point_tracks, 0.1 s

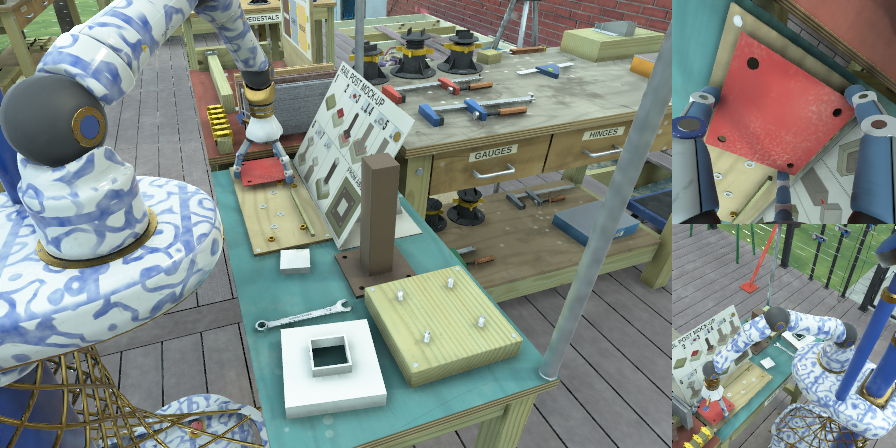R -177 -145 1191, 2 82 58, 95 -19 25, 142, tips 0 -81 146, 71 39 146, -71 39 146. Base. Camera 1349, -2 -82 -57
0: (262.6, 124.5, 1.122)
1: (236.6, 172.7, 1.171)
2: (297.5, 162.7, 1.211)
3: (0.000, -0.081, 0.146)
4: (0.071, 0.039, 0.146)
5: (-0.071, 0.039, 0.146)
base: (0.000, 0.000, 0.000)

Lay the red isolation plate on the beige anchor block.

0: (262.6, 124.1, 1.121)
1: (238.6, 172.0, 1.172)
2: (295.5, 162.7, 1.209)
3: (0.000, -0.075, 0.148)
4: (0.057, 0.034, 0.150)
5: (-0.058, 0.034, 0.150)
